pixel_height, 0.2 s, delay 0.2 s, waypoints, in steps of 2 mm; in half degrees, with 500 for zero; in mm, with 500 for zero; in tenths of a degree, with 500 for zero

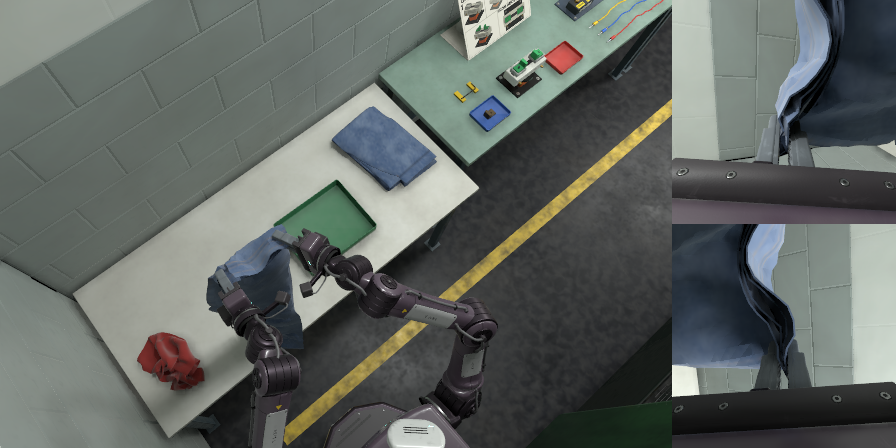R -119 1224 440, -81 32 49, -22 -94 24, 7. L -245 1225 345, -53 34 78, 21 94 -27, 8. Base. Camera 2206, 1 93 36, 100 -1 0

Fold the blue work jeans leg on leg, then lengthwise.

R279231520502500501498 L217272519497500497497 B500500500
